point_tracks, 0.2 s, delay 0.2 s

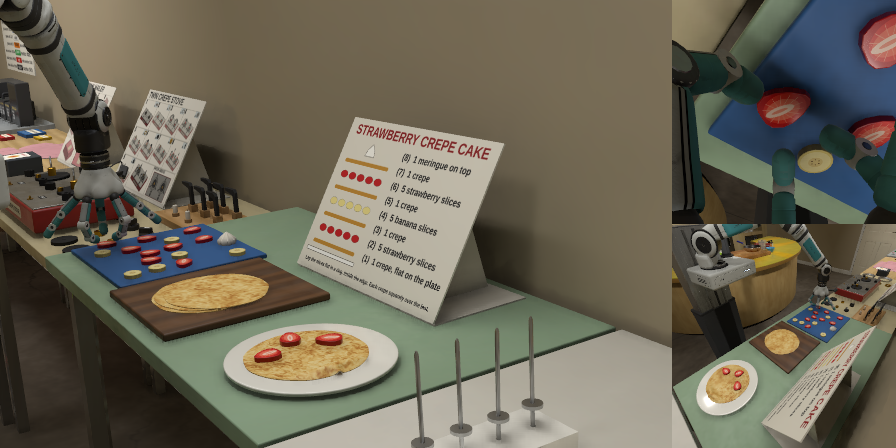R -480 27 1976, 7 96 26, 29 23 -93, 52, tips 0 -34 135, 113 -37 129, 20 27 135, -20 27 135, -113 -36 129. Base. Camera 544, -6 -96 -26
0: (96.7, 179.9, 1.944)
1: (103.2, 232.1, 2.009)
2: (105.4, 240.5, 1.942)
3: (0.000, -0.034, 0.135)
4: (0.113, -0.037, 0.129)
5: (0.020, 0.027, 0.135)
6: (-0.020, 0.027, 0.135)
7: (-0.113, -0.036, 0.129)
base: (0.000, 0.000, 0.000)

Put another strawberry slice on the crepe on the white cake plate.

0: (96.5, 181.9, 1.948)
1: (102.8, 233.7, 2.013)
2: (105.1, 242.4, 1.946)
4: (0.112, -0.036, 0.130)
5: (0.020, 0.028, 0.135)
6: (-0.020, 0.027, 0.134)
